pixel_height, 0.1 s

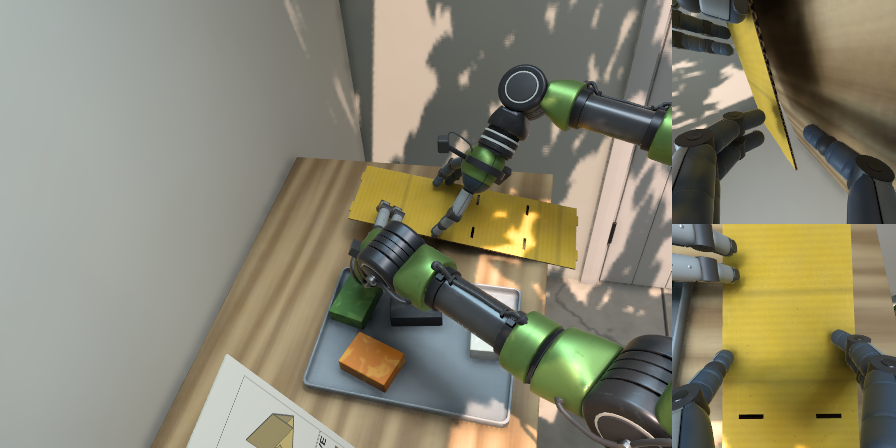R 74 719 724, -55 82 17, 22 -5 97, 103, tips 0 -59 148, 12 53 150, -12 68 147. L -40 717 687, 7 36 93, -56 79 -26, 37, tips 0 27 146, 12 -26 147, -12 -26 147. Base. Camera 774, -12 71 69, 99 16 0

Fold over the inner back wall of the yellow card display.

R442203054500500500485t500509501i500500500m500486503 L382213056500500500499t500500500i500500499m500500499 B500500500
